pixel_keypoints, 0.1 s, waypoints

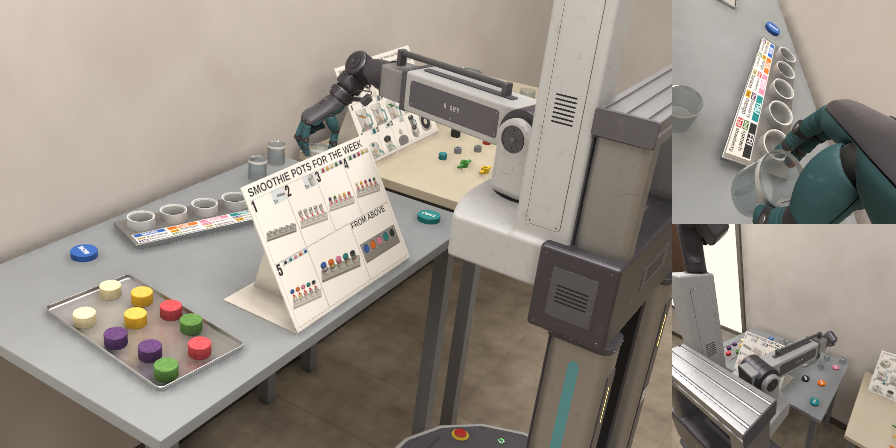R -49 -186 2122, -7 90 44, -95 8 -30, 45, tips 15 13 122, 23 74 123, 7 74 123, -8 29 64, -17 31 56. Base. Camera 914, 6 -90 -44

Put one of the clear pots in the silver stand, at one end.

R453322501460388502443392500t501515497i499490498m500493498r500500499l501499502 B500500500
